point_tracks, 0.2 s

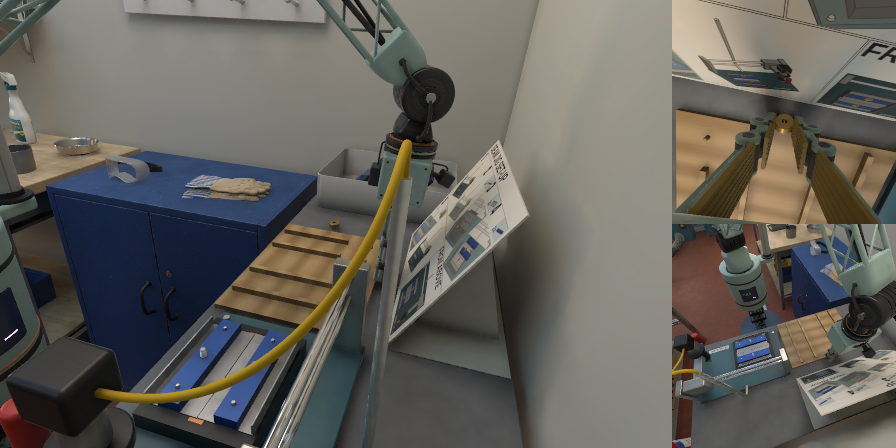R 97 86 783, -13 89 45, -22 42 -88, 25. Camera 439, 5 -90 -44
0: (395.1, 212.1, 0.730)
1: (384.5, 260.1, 0.803)
2: (382.2, 271.4, 0.764)

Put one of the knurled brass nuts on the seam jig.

0: (395.7, 207.7, 0.726)
1: (384.4, 259.3, 0.788)
2: (383.4, 264.3, 0.771)
